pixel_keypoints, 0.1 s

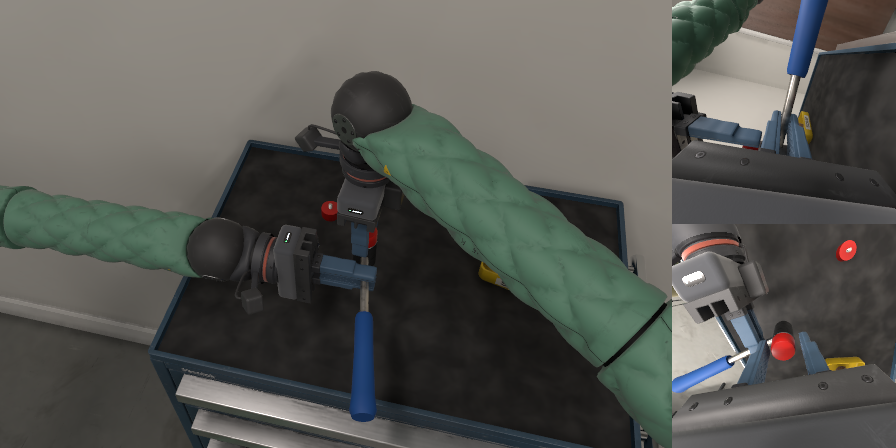R 40 12 840, 0 64 77, 29 -73 61, 42. L 41 72 837, 97 18 -14, 0 64 77, 10. Camera 817, 0 -64 -77

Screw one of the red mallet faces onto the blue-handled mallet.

R531418499526539499529486500 L444554500529584495530571504
